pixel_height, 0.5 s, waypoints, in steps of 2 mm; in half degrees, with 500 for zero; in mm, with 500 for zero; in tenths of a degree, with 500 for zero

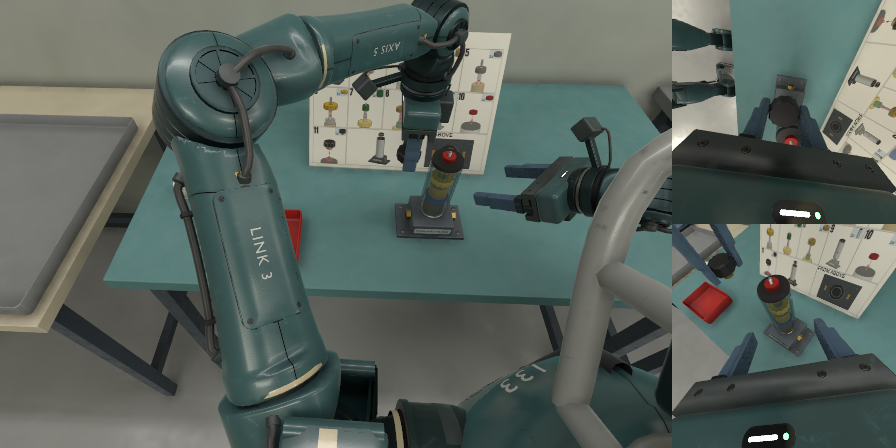R 267 445 415, -55 56 61, 74 -1 67, 80. L 121 417 458, 1 100 0, 11 0 99, 39. Base. Camera 1483, 0 80 60, 100 0 0

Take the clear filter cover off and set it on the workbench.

R459179503500500501500 L372203479500577500489 B500500500
